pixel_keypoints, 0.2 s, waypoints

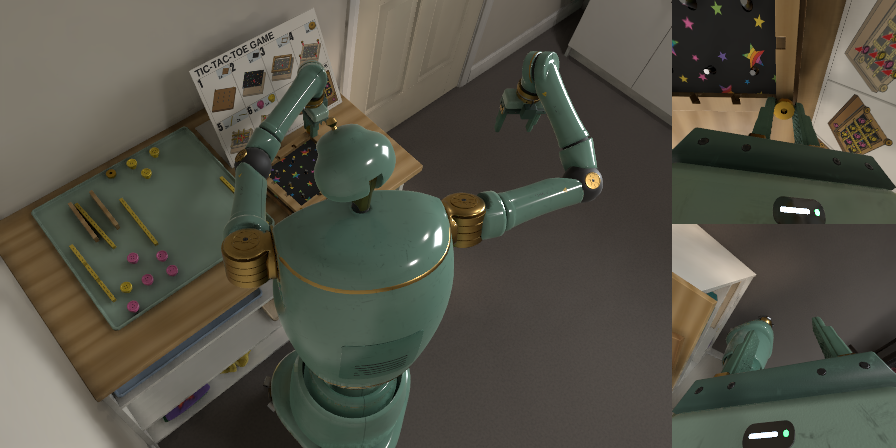R 474 -260 1585, -5 52 85, 100 -2 8, 75. L -74 -278 1734, -5 52 85, -54 -73 41, 25. Base. Camera 1386, 5 -53 -85

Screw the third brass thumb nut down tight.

R690306500 L475315501469347502479367499 B500500500
